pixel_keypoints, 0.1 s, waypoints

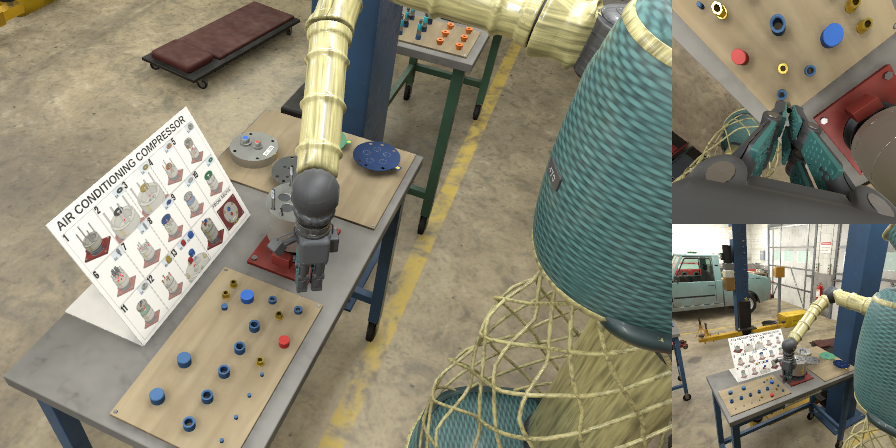R -55 114 1188, -8 73 68, -17 -69 71, 7. Camera 991, 7 -72 -69

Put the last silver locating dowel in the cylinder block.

R475495485474567488472556485
